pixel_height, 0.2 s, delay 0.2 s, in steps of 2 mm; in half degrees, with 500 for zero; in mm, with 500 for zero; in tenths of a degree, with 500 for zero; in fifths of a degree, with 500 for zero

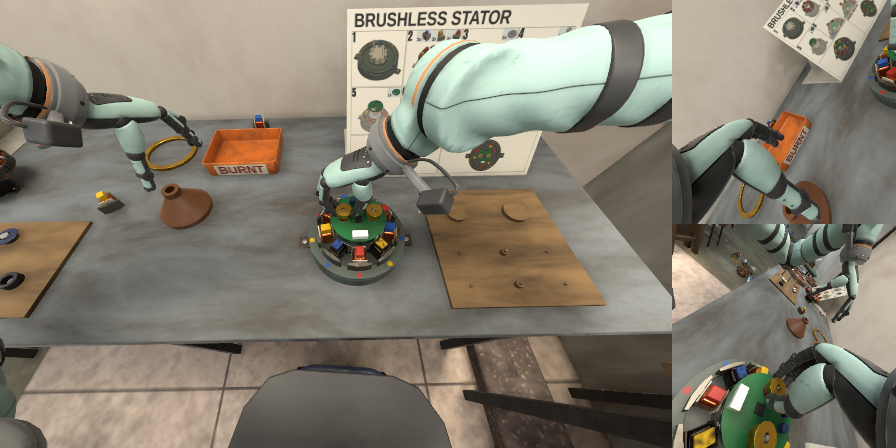R 9 283 211, 1 100 1, -97 1 23, 18, tips 13 24 104, 19 55 105, 4 55 105. L -247 228 263, 0 100 0, -31 0 -95, 81, tips 13 10 103, 18 -89 104, 3 -90 105. Base. Head 3 41. Camera 1232, -1 84 54, 100 2 0

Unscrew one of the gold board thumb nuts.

R343208474498403501485t500513496i499494498m501493497 L172160502500500500500 B500500500 E500500
